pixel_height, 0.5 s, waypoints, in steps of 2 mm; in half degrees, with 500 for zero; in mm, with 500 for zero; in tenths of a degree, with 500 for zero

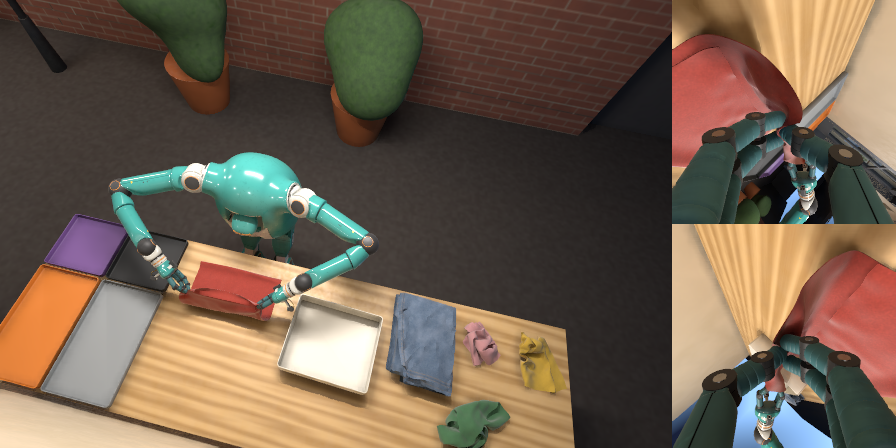R -563 1539 512, 59 58 -57, -1 71 71, 0, tips 0 -6 145, 12 5 147, -12 6 147. L -236 1538 447, -78 57 -25, -32 -71 -63, 0, tips 0 4 145, 12 -6 145, -12 -7 147. Base. Camera 2483, 5 87 48, 100 -5 0

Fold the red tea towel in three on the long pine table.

R186286466517502529500t500524485i500480489m500479489 L261302466503498466500t500476485i500517491m500522488
